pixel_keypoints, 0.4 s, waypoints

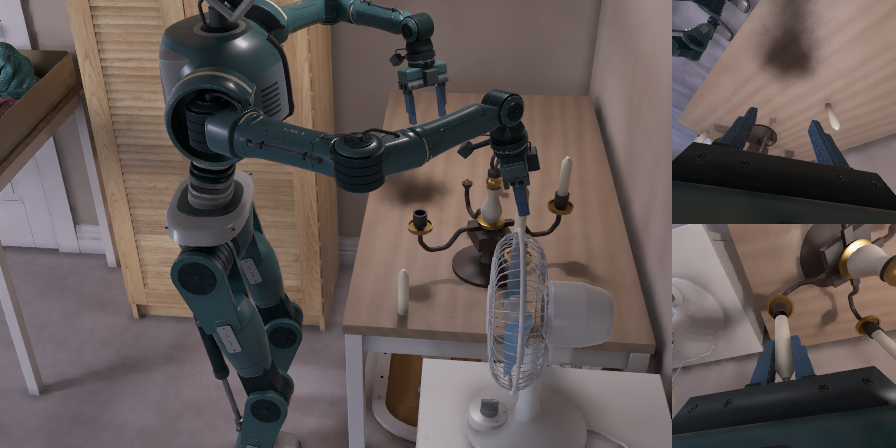R 357 -36 1626, 29 82 49, 12 -54 83, 21. L 219 -260 2042, 15 93 33, 88 -27 38, 72. Base. Camera 1940, -3 -84 -54

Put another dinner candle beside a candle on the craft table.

R592397509606484510607469507 L584263500 B500500500
